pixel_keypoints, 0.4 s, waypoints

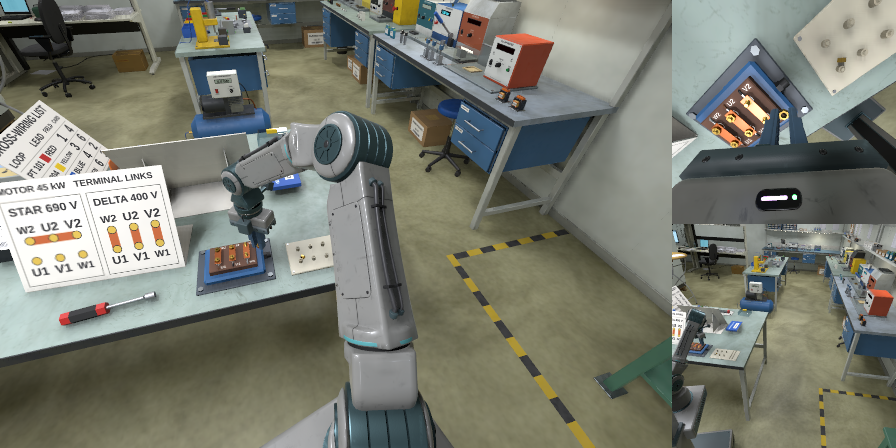R -218 55 864, 0 73 68, 94 22 -25, 12. Base. Camera 722, 0 -73 -68

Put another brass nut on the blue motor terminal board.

R400485497405534490413532506 B500500500
